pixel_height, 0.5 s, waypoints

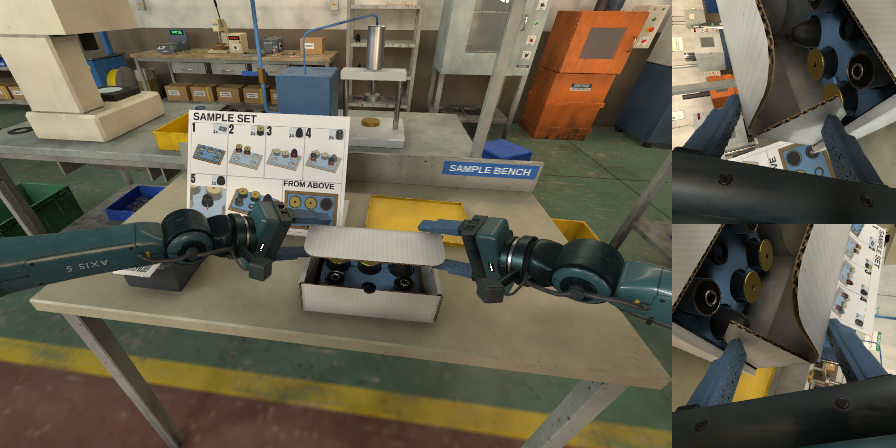R 170 339 411, -63 37 68, -42 -90 10, 74. L -41 339 438, 79 37 49, -43 90 2, 74. Base. Head 7 36. Camera 489, 0 58 81, 100 0 0

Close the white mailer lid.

R432251139507500499499 L313242139507500499499 B500500500
